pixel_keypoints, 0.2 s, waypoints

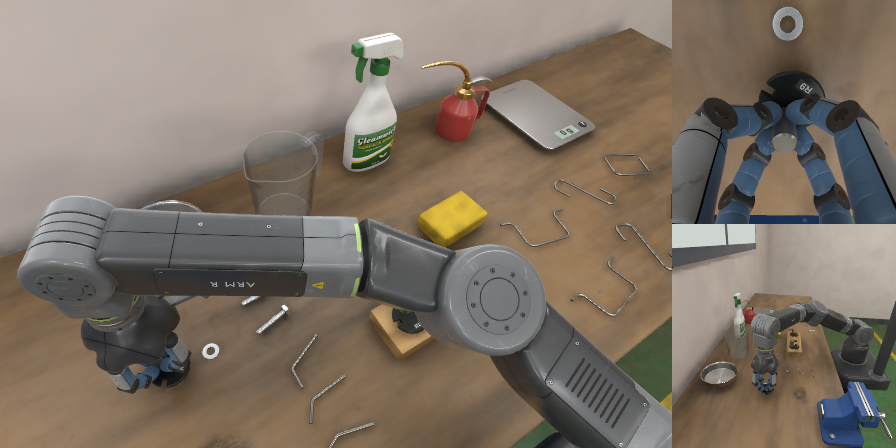R -238 180 573, -6 62 78, -23 75 -62, 11, tips 0 -14 146, 14 0 146, 0 13 146, -13 0 146. Camera 620, 5 -63 -78

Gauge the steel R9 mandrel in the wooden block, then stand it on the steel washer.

R289633480323685478315707489t500524484i466500473m500466474r534500474
